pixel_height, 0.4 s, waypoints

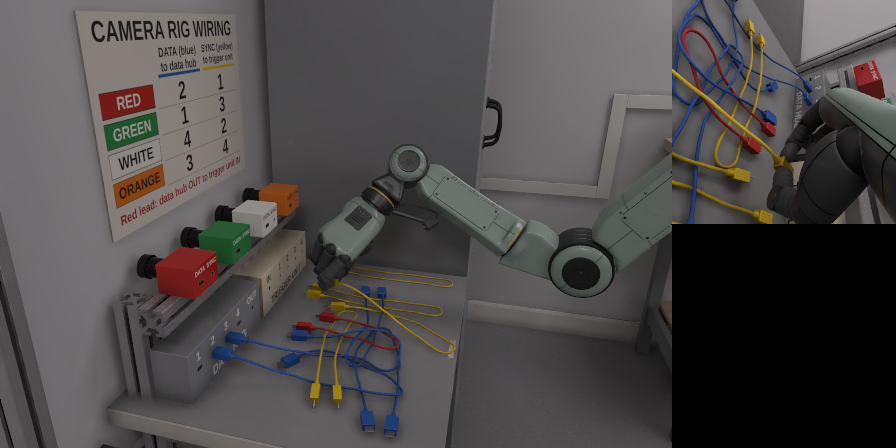R -16 455 876, -42 89 19, -53 -7 -85, 0, tips 22 41 129, 25 68 131, 8 54 76, -13 52 67. Camera 512, 0 36 93, 100 0 0

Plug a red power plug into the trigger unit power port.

R362273068499531499501t501510496i501491495m500500501r500500501
